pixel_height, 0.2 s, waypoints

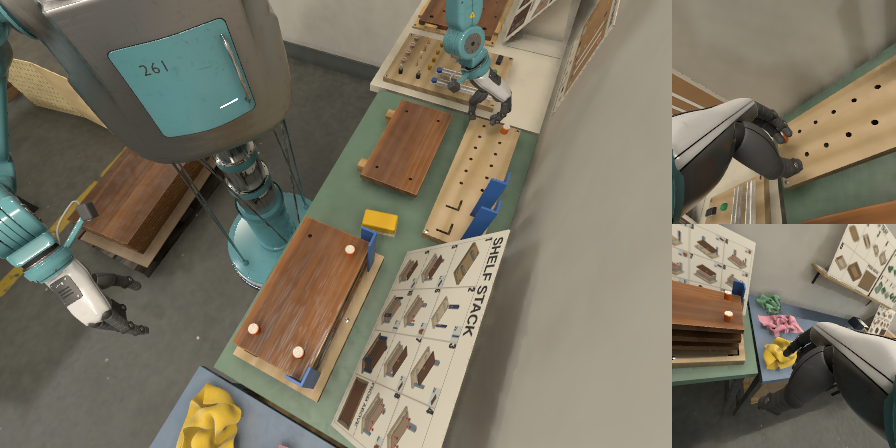R -392 587 140, 24 97 7, 42 -3 -91, 50, tips 15 2 124, 15 91 126, 6 43 74. L 347 703 659, 0 100 0, -97 0 24, 36, tips 15 -21 124, 24 -72 125, 6 -72 125. Base. Camera 808, -6 89 45, 100 6 0

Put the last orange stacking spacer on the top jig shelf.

R137307221500500500499t500500500i501500499m500500500 L486116103500498500500t500500500i500501500m500501500 B500500500
